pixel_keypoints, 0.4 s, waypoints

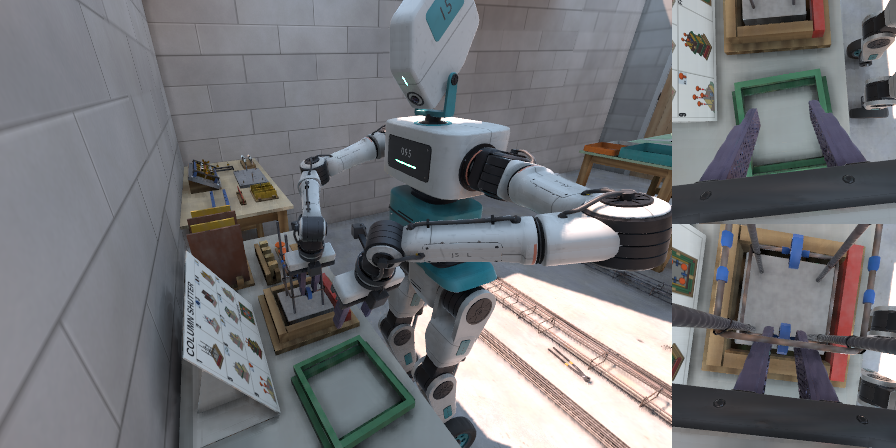R -84 195 929, -10 71 70, 92 -20 34, 26. L 36 202 677, -17 66 74, 88 -23 41, 60. Base. Camera 1439, -3 -90 -44

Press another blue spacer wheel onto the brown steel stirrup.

R489541468477585465491577471 L528594500529625498500643502 B500500500
